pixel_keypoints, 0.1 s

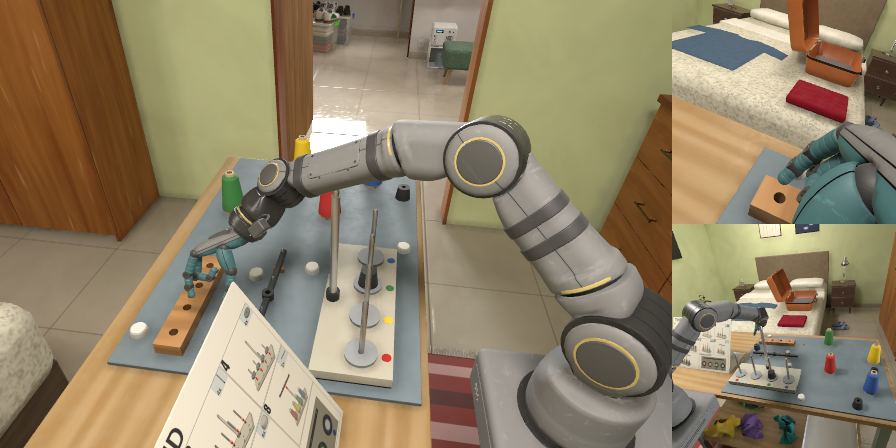R -206 112 719, -9 99 11, -99 -10 13, 30, tips 12 10 105, 13 69 106, 5 36 63. Base. Camera 662, 3 -81 -59

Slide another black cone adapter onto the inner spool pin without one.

R379533537389639541362634539t500500500i500500500m500500500 B500500500
